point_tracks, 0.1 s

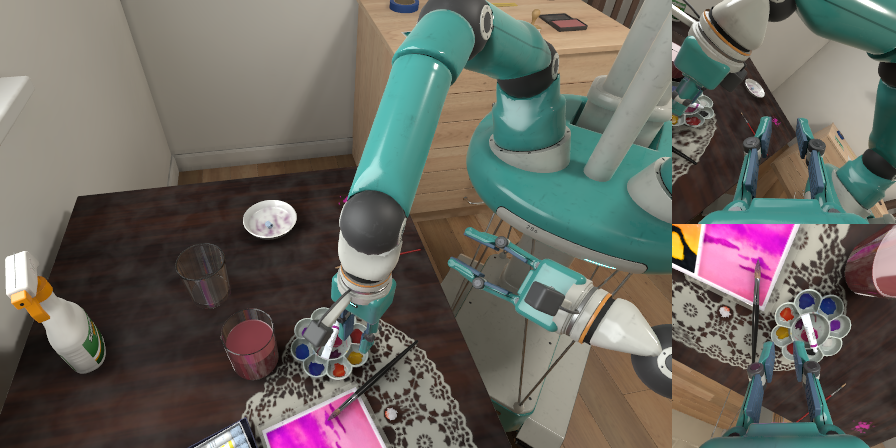R 31 166 628, -4 72 69, -81 -43 40, 24. L 175 37 553, -68 -42 60, 45 -88 -11, 32. Camera 640, 1 -70 -72
0: (362.7, 284.4, 0.545)
1: (368.0, 342.2, 0.619)
2: (343.5, 326.3, 0.637)
10: (560.0, 299.5, 0.482)
11: (478.4, 233.3, 0.550)
12: (459.0, 268.2, 0.556)

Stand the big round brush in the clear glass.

0: (384.2, 303.5, 0.529)
1: (383.9, 363.7, 0.600)
2: (361.1, 343.4, 0.621)
10: (560.0, 299.6, 0.482)
11: (478.3, 233.5, 0.550)
12: (458.9, 268.4, 0.556)
